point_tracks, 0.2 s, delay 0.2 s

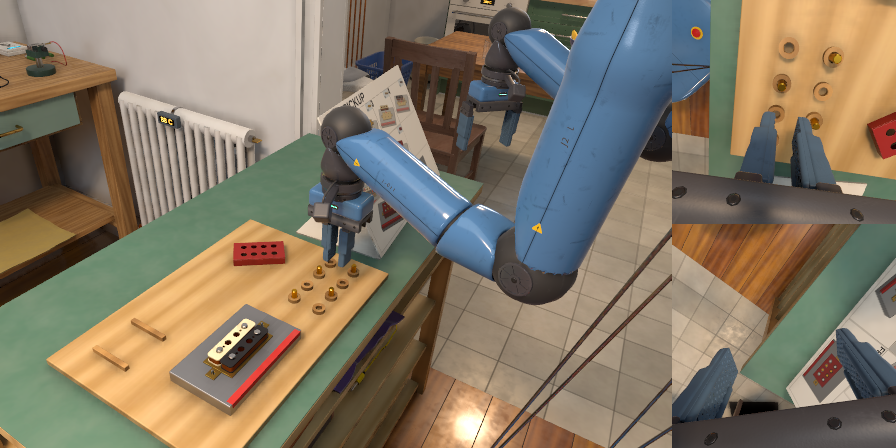R 311 -174 1060, -5 84 54, -95 12 -28, 94. L 2 52 864, -6 84 53, -86 -31 40, 19. Base. Camera 598, 5 -84 -54
0: (496.1, 83.1, 0.995)
1: (506.6, 137.7, 1.076)
2: (459.3, 141.8, 1.044)
10: (340.7, 192.0, 0.800)
11: (326.4, 249.8, 0.872)
12: (346.0, 257.5, 0.856)
base: (0.000, 0.000, 0.000)

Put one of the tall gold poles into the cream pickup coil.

0: (496.1, 83.1, 0.995)
1: (506.5, 137.7, 1.076)
2: (459.3, 141.9, 1.044)
10: (358.5, 192.2, 0.847)
11: (343.9, 246.8, 0.919)
12: (362.8, 254.0, 0.904)
